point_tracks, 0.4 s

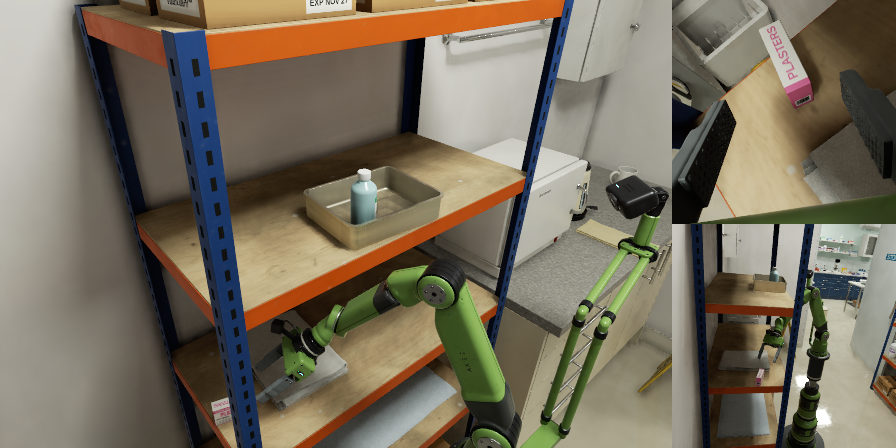R -168 354 1035, -75 63 21, -17 -49 86, 80. Camera 1875, -1 -86 -50
0: (299.3, 350.8, 1.010)
1: (260.5, 399.5, 0.993)
2: (259.3, 364.5, 1.078)

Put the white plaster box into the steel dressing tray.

0: (284.8, 359.5, 1.024)
1: (248.2, 409.6, 1.003)
2: (245.0, 374.4, 1.087)
